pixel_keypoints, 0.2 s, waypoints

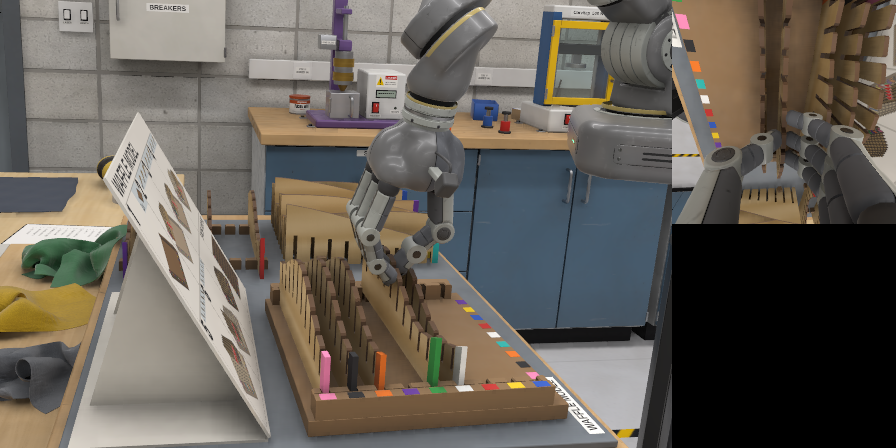R 69 40 969, -19 89 41, -96 -9 -26, 0, tips 0 -13 175, 30 10 177, 0 10 177, -30 10 177. Base. Camera 428, 5 -96 -27

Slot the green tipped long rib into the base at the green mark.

R577414501562549500547547500t500527484i500486494m500486493r500487495 B500500500
